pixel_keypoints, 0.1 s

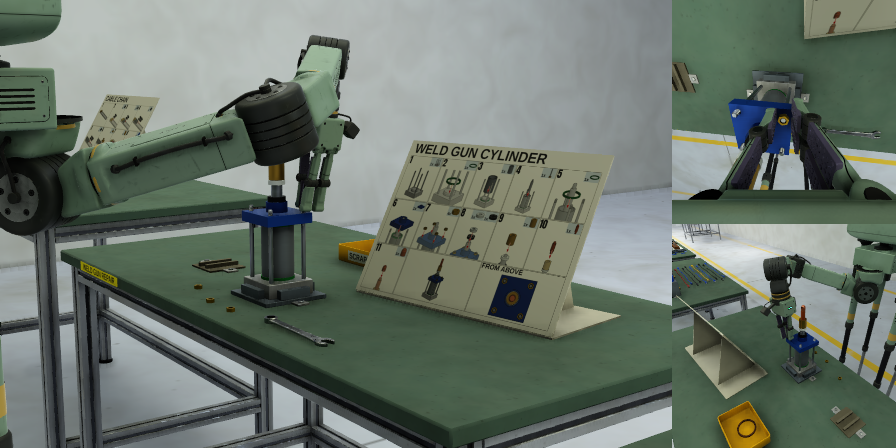R -50 -43 1668, -14 97 19, 60 24 -77, 19. Base. Camera 408, 0 -99 -17

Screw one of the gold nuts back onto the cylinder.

R478359501458458496479464506 B500500500
